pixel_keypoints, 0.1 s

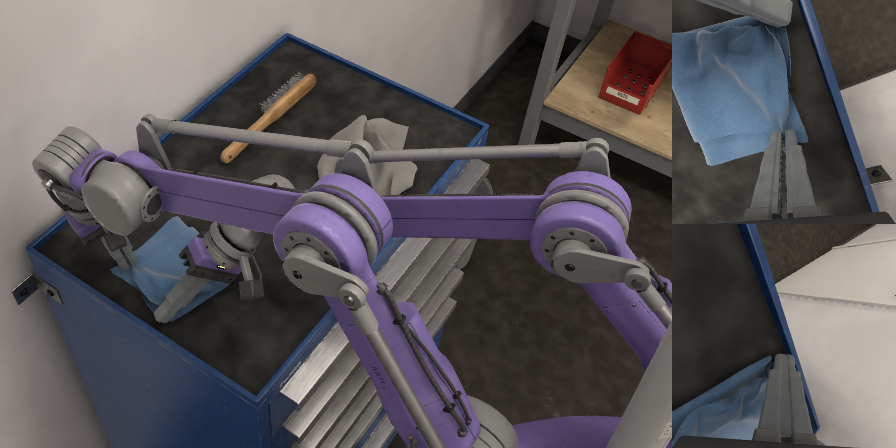R -249 129 1177, -65 66 37, -63 -21 -74, 0. L -321 54 1241, 9 57 82, -79 55 -29, 3. Camera 1974, 2 -64 -77

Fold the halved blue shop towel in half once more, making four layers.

R378552502336632502325630502 L264484499283560499297544500
